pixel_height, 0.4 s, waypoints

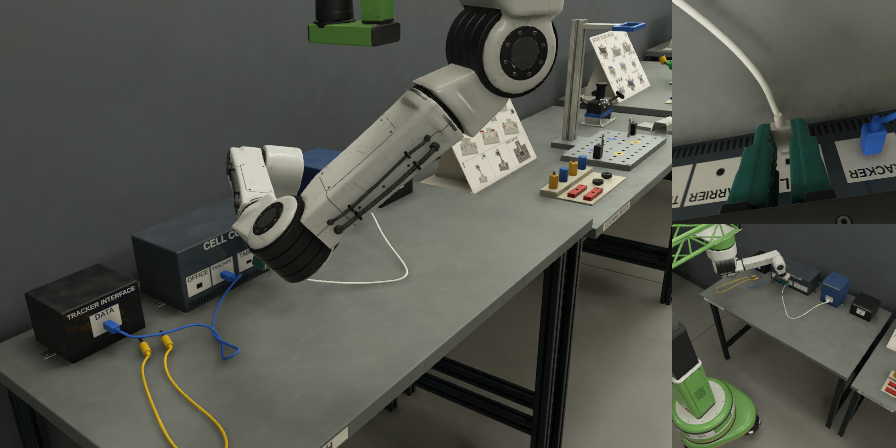R -175 570 1212, -26 94 22, -65 0 -76, 15. Base. Camera 629, -2 38 92, 100 5 0

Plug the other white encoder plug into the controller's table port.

R259260056500500500491 B500500500
